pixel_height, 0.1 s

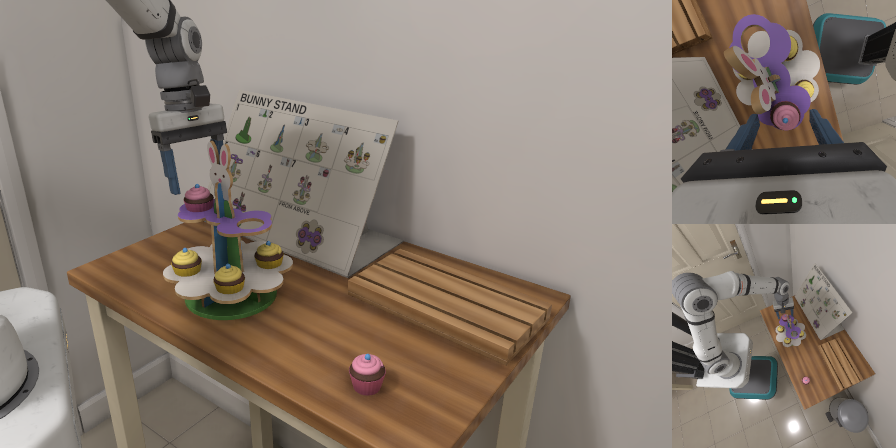R -230 354 928, 10 99 -12, -81 0 -59, 72. Base. Camera 553, 0 42 91, 100 0 0

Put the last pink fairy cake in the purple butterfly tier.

R206165232502500503500 B500500500
